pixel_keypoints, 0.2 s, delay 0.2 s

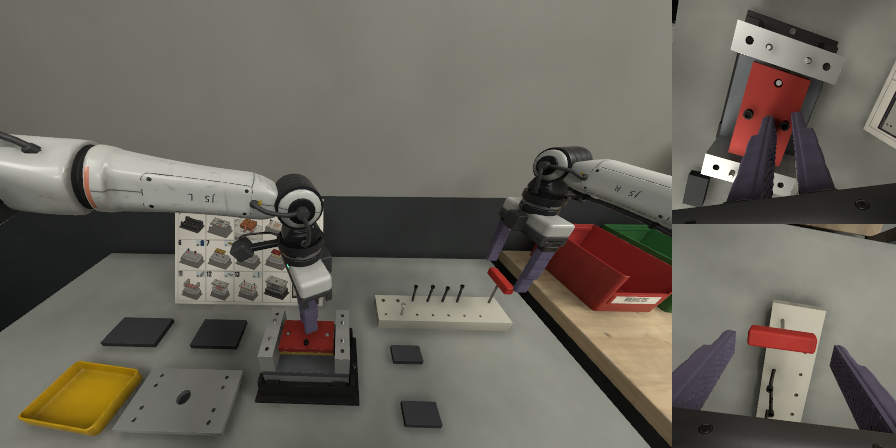R 412 112 544, 0 86 51, -1 51 -86, 97. L -54 189 439, 0 86 52, -42 -47 77, 17. Base. Camera 527, 0 -86 -51

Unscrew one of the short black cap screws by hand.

R689505500 L468575503477631502468654500 B500500500
